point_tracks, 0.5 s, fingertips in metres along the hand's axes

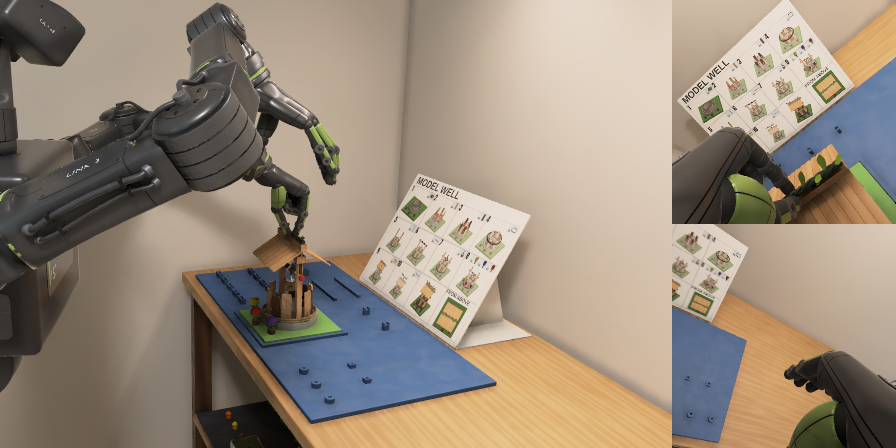R -69 -74 1052, -4 96 26, 99 0 16, 96, tips 15 -12 123, 21 106 124, 4 106 125, -13 107 122, -28 104 102. L -89 11 1423, 2 96 28, -93 12 -35, 0, tips 16 -39 124, 16 -56 126, 7 -45 63, -10 -43 56, -22 -42 51. Base. Camera 601, 4 -96 -26
0: (290.1, 90.3, 1.020)
1: (248.2, 172.5, 1.043)
2: (327.0, 173.5, 1.061)
3 thumb: (0.015, -0.012, 0.123)
4 index: (0.021, 0.106, 0.124)
5 middle: (0.004, 0.106, 0.125)
6 ring: (-0.013, 0.107, 0.122)
7 little: (-0.028, 0.104, 0.102)
10: (288.2, 169.4, 1.389)
11: (285.6, 229.1, 1.420)
12: (295.2, 227.9, 1.427)
13 thumb: (0.016, -0.039, 0.124)
14 index: (0.016, -0.056, 0.126)
15 middle: (0.007, -0.045, 0.063)
16 ring: (-0.010, -0.043, 0.056)
17 little: (-0.022, -0.042, 0.051)
base: (0.000, 0.000, 0.000)

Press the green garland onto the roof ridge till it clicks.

0: (290.2, 90.3, 1.021)
1: (248.4, 172.5, 1.043)
2: (327.1, 173.5, 1.061)
10: (288.8, 167.9, 1.390)
11: (286.0, 227.6, 1.420)
12: (295.5, 226.4, 1.427)
13 thumb: (0.017, -0.052, 0.120)
14 index: (0.018, -0.043, 0.121)
